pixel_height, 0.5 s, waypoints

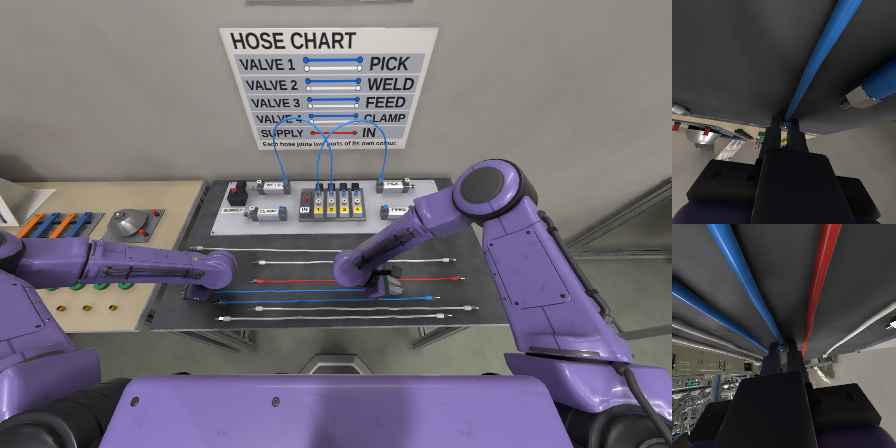R 180 665 239, 71 70 1, -1 0 100, 13. L -441 665 228, -71 70 -2, 3 0 -100, 13. Base. Head 0 54. Camera 683, 0 81 58, 100 0 0

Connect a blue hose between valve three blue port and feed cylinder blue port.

R401274085501511519487 L186277084504481465487 E499500
